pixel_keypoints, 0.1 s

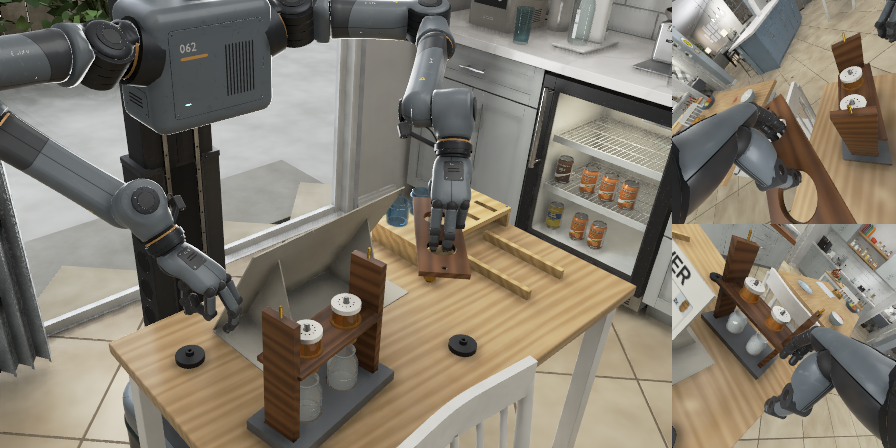R -212 151 1132, -3 86 51, 91 23 -34, 65, tips 17 6 124, 27 87 125, 6 87 125, -13 40 66. L 182 17 1197, -3 85 52, 5 -52 85, 52, tips 17 -12 124, 27 -81 125, 6 -80 125, -13 -42 57. Base. Camera 937, 3 -86 -51

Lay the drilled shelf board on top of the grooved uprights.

R369544500354623499394642501t500501500i500499500m500499500r500501499 L591426482585505477583530488t502475496i499512499m500512497r500501501 B500500500
